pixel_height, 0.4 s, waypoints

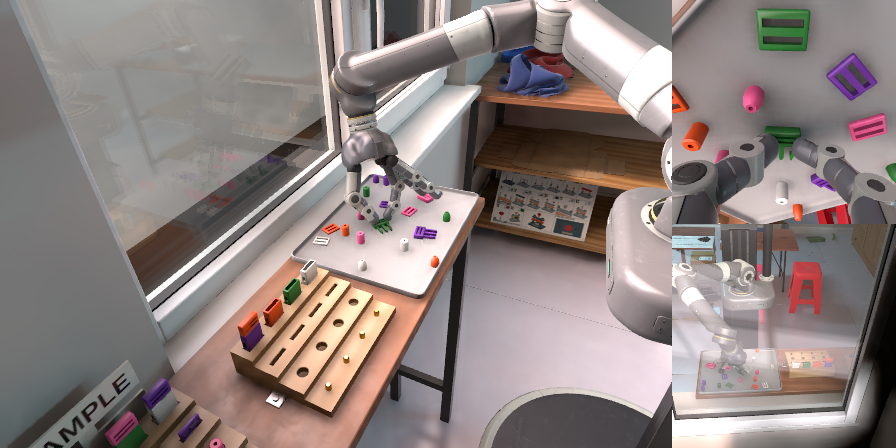R 51 517 799, 13 94 -32, 93 0 37, 11, tips 0 -17 176, 30 124 158, 0 17 178, -30 124 158. Camera 552, -5 56 83, 100 8 0

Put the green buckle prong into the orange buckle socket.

R379206048501500501489t500501499i500490509m500493498r500489508
